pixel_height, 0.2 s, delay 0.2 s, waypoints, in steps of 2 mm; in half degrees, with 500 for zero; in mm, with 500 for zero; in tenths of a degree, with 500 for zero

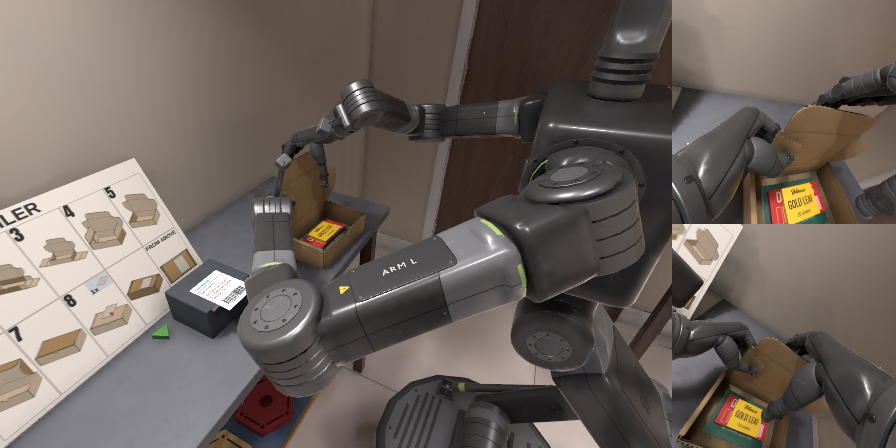R -70 363 771, -14 99 9, -84 -17 51, 96, tips 15 -12 123, 21 105 124, 4 106 125, -12 107 122, -28 104 102. L -112 436 761, 44 49 75, 87 -4 -49, 2, tips 15 -35 123, 21 -52 125, 3 -52 125, -12 -54 120, -28 -54 109. Base. Camera 1364, 1 55 84, 100 -1 0

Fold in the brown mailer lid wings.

R310172503500499500500t500500500i500500500m500500500r500500500l500500500 L287203462498499500498t504470486i499521489m502511494r500501500l501501500 B500500500
